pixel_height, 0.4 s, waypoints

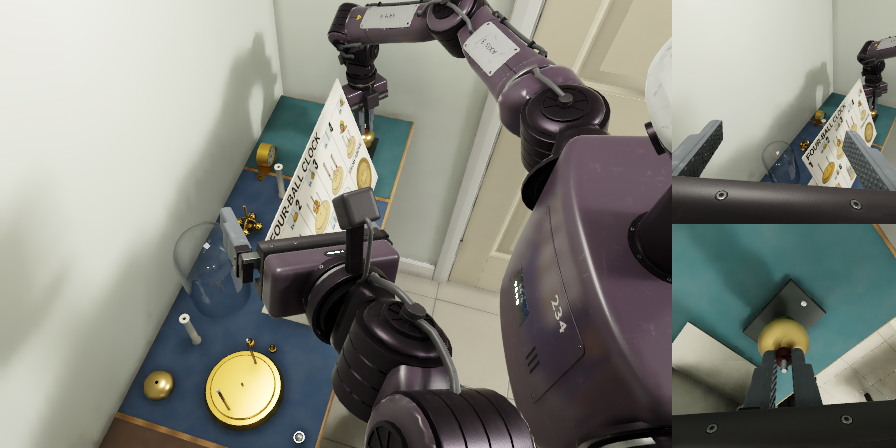R 67 932 932, 9 98 -15, 85 0 52, 13. L -47 425 303, -40 36 84, 91 27 31, 110. Base. Camera 1017, 0 82 57, 100 0 0

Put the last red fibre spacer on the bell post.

R364126085500500500540 L289215592 B500500500
